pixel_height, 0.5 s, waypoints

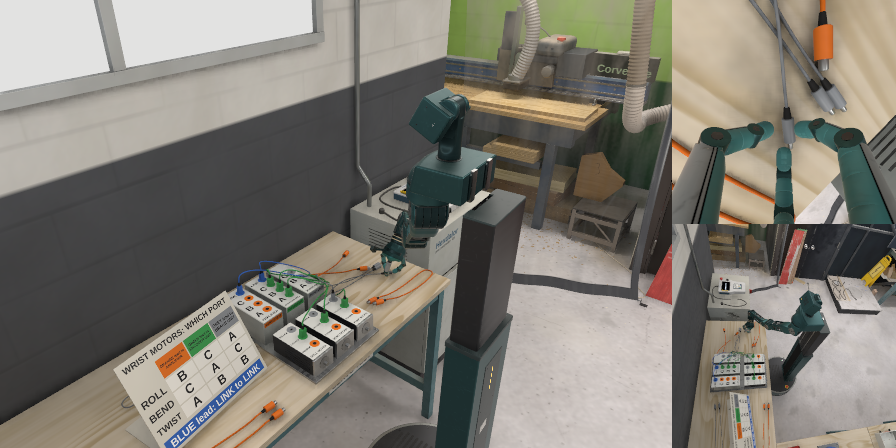R 197 1224 1816, -15 96 22, 44 -14 89, 28, tips 0 -22 151, 19 11 151, -20 11 151. Base. Camera 1252, -1 48 88, 100 2 0

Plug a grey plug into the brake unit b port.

R388265051500500500507t500496501i503502501m497502501 B500500500
